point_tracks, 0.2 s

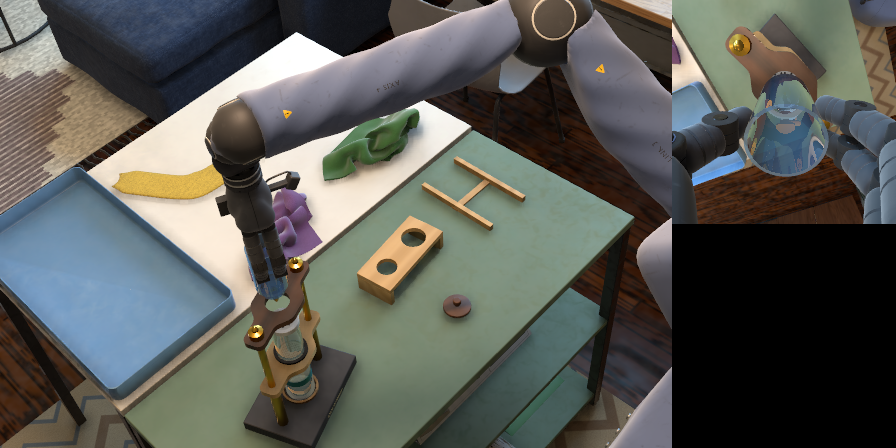R -120 51 1521, 12 67 73, 30 68 -67, 48, tips 0 -36 176, 15 35 178, -15 35 178. Camera 1576, -11 -67 -73
0: (249.7, 204.4, 1.433)
1: (258.1, 239.5, 1.544)
2: (268.3, 268.3, 1.498)
3: (0.000, -0.036, 0.176)
4: (0.015, 0.035, 0.178)
5: (-0.015, 0.035, 0.178)

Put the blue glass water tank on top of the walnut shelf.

0: (250.8, 206.2, 1.438)
1: (260.1, 244.1, 1.544)
2: (268.1, 266.6, 1.508)
3: (0.000, -0.021, 0.173)
4: (0.015, 0.023, 0.175)
5: (-0.015, 0.022, 0.175)
